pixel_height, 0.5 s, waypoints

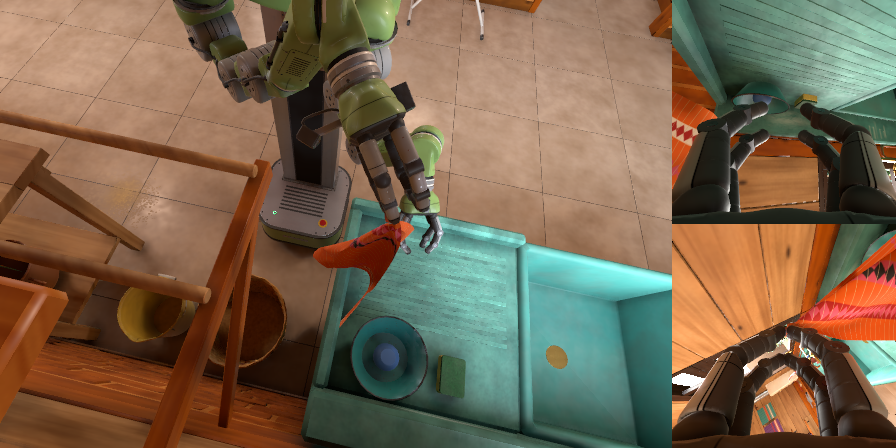R 104 340 177, 41 42 -81, 9 87 49, 0, tips 19 -5 148, 18 10 148, -18 5 147, -18 -5 147. L 249 760 278, 3 67 -74, 100 3 7, 35, tips 18 25 147, 18 -26 147, -18 -26 147, -18 26 147. Camera 938, 5 91 40, 100 -6 0

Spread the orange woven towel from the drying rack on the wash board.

R404217598500500500500t499515492i500478490m500482491r500518491 L415245178500500500501t500500500i500500500m500500500r500500500
